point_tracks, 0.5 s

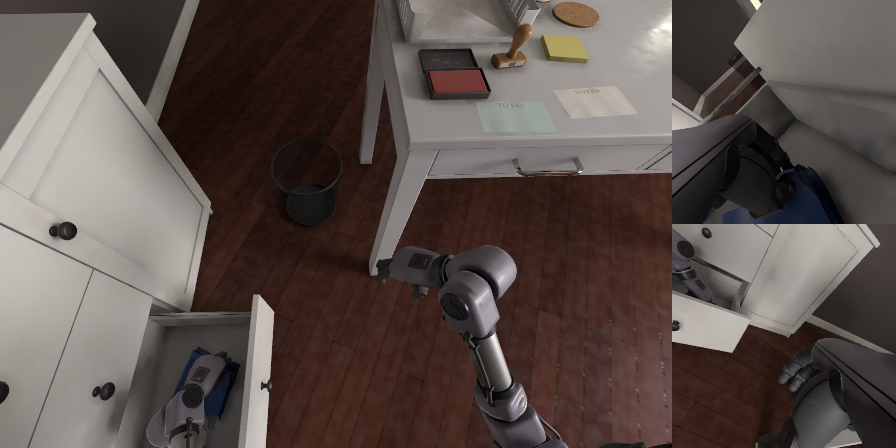R 142 137 672, 0 47 88, -87 -44 24, 60, tips 15 9 125, 24 84 125, 5 84 125, -11 40 66, -27 37 60. L -329 431 882, -1 41 91, -25 88 -40, 4, tips 16 -41 122, 22 -60 125, 5 -59 125, -12 -43 56, -28 -40 51. Base. Head -20 62. Camera 1144, 0 -47 -88
0: (410.1, 265.5, 0.567)
1: (415.0, 292.9, 0.663)
2: (382.2, 275.6, 0.682)
3: (0.015, 0.009, 0.125)
4: (0.024, 0.084, 0.125)
5: (0.005, 0.084, 0.125)
6: (-0.011, 0.040, 0.066)
7: (-0.027, 0.037, 0.060)
10: (207.9, 371.0, 0.773)
11: (221.6, 373.8, 0.878)
12: (224.8, 365.0, 0.887)
13: (0.016, -0.041, 0.122)
14: (0.022, -0.060, 0.125)
15: (0.005, -0.059, 0.125)
16: (-0.012, -0.043, 0.056)
17: (-0.028, -0.040, 0.051)
base: (0.000, 0.000, 0.000)
head: (-0.350, 1.081)

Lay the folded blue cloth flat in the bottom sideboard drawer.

0: (410.2, 265.3, 0.567)
1: (415.1, 292.8, 0.663)
2: (382.3, 275.4, 0.682)
3: (0.016, 0.009, 0.125)
4: (0.024, 0.085, 0.125)
5: (0.005, 0.085, 0.124)
6: (-0.011, 0.040, 0.067)
10: (207.2, 370.4, 0.770)
11: (220.4, 375.0, 0.873)
12: (225.1, 362.1, 0.887)
13: (0.015, -0.031, 0.125)
14: (0.022, -0.061, 0.125)
15: (0.005, -0.061, 0.125)
16: (-0.012, -0.040, 0.065)
17: (-0.027, -0.037, 0.059)
